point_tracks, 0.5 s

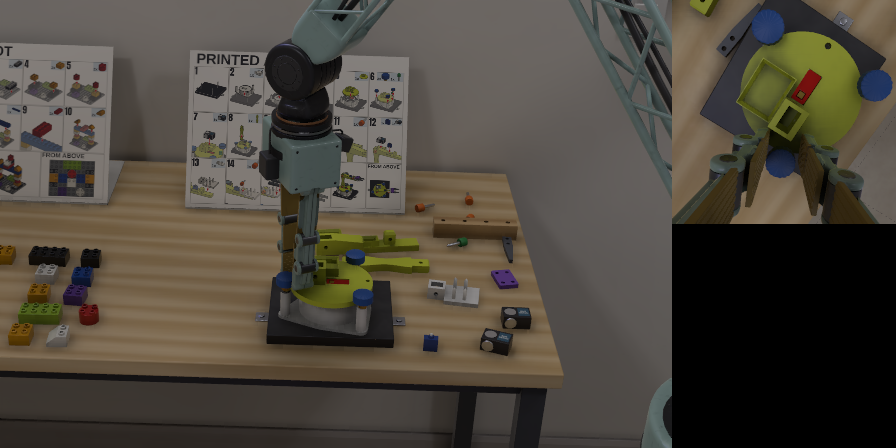R -61 68 1760, -5 87 49, 41 46 -79, 34. Base. Camera 1813, 4 -88 -48
0: (298.3, 198.9, 1.702)
1: (289.5, 258.0, 1.782)
2: (302.7, 274.9, 1.739)
base: (0.000, 0.000, 0.000)

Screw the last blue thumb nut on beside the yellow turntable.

0: (275.9, 201.4, 1.693)
1: (268.6, 260.9, 1.772)
2: (281.3, 277.8, 1.730)
